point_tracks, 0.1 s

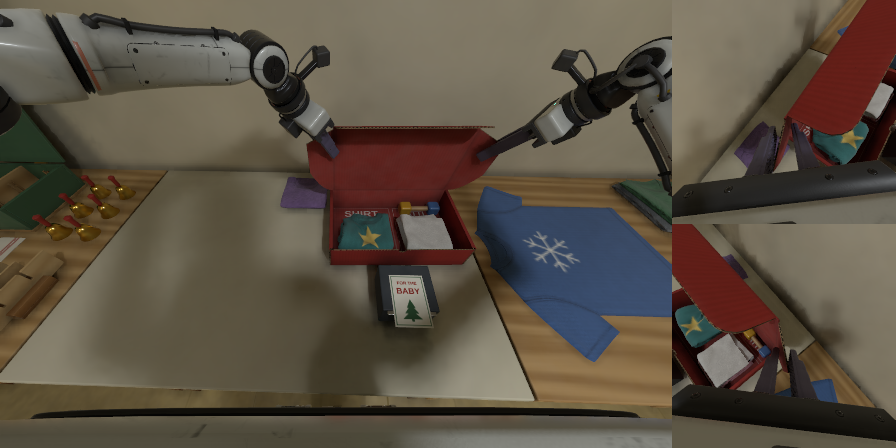R 378 -179 562, -31 17 94, 75 -56 35, 18. L -18 -192 570, 35 20 92, 67 62 -39, 27. Base. Head 0 50. Camera 550, 0 -64 -77
0: (541.7, 123.6, 0.450)
1: (481.7, 155.1, 0.555)
2: (489.5, 148.3, 0.569)
10: (305.5, 118.2, 0.460)
11: (334.1, 152.3, 0.561)
12: (321.7, 143.1, 0.579)
base: (0.000, 0.000, 0.000)
head: (-0.001, 0.872)

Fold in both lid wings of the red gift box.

0: (540.7, 124.3, 0.447)
1: (481.9, 155.2, 0.555)
2: (488.9, 149.2, 0.565)
10: (308.2, 120.0, 0.456)
11: (333.5, 152.5, 0.561)
12: (324.4, 146.0, 0.574)
head: (-0.002, 0.870)
